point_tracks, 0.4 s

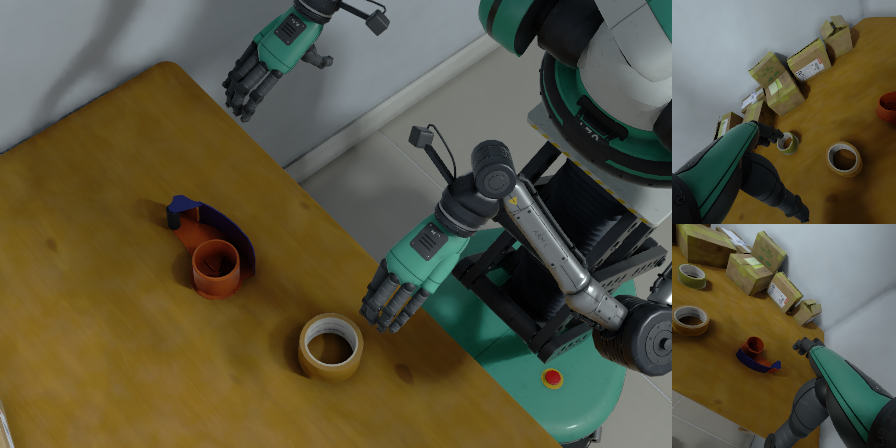R -75 -197 1528, -8 53 85, -74 54 -40, 96, tips 15 -37 106, 21 130 107, 4 130 108, -13 131 105, -30 123 86. L 86 82 1346, -8 53 85, 74 -54 40, 96, tips 15 12 123, 21 -106 124, 4 -106 125, -13 -107 122, -28 -104 102. Camera 1459, 8 -53 -85
0: (287.7, 37.7, 1.426)
1: (313.8, 73.5, 1.551)
2: (255.0, 111.0, 1.505)
3: (0.015, -0.037, 0.106)
4: (0.021, 0.130, 0.107)
5: (0.004, 0.130, 0.108)
6: (-0.013, 0.131, 0.105)
7: (-0.030, 0.123, 0.086)
10: (412.7, 238.7, 1.245)
11: (430.9, 261.1, 1.370)
12: (368.1, 310.1, 1.323)
13: (0.015, 0.012, 0.123)
14: (0.021, -0.106, 0.124)
15: (0.004, -0.106, 0.125)
16: (-0.013, -0.107, 0.122)
17: (-0.028, -0.104, 0.102)

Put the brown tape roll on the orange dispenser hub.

0: (295.7, 72.0, 1.419)
1: (318.6, 103.0, 1.546)
2: (264.9, 146.1, 1.496)
3: (0.015, -0.033, 0.109)
4: (0.021, 0.127, 0.109)
5: (0.004, 0.129, 0.109)
6: (-0.013, 0.129, 0.106)
7: (-0.030, 0.123, 0.084)
10: (412.8, 238.9, 1.245)
11: (430.9, 261.2, 1.370)
12: (368.1, 310.2, 1.323)
